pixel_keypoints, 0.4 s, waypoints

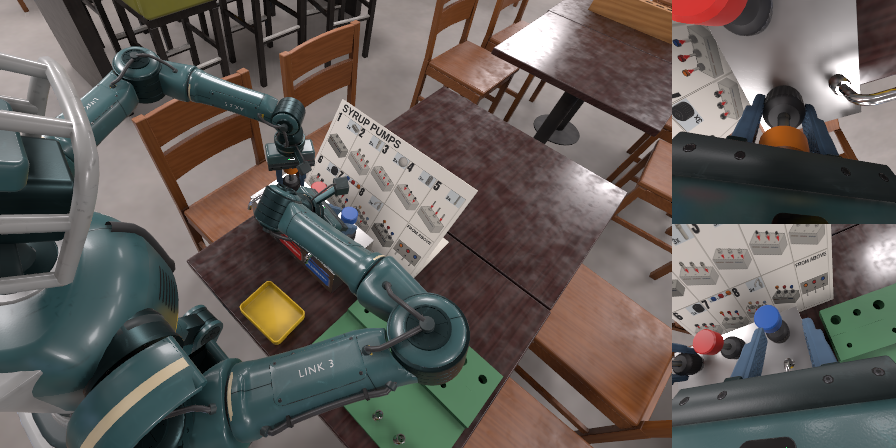R 15 -8 748, 52 9 85, 58 69 -43, 44. L -116 -109 927, -8 57 82, -97 14 -19, 44. Base. Camera 850, 7 -57 -82

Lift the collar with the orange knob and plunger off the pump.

R473483500 L453385499447445492462427507 B500500500
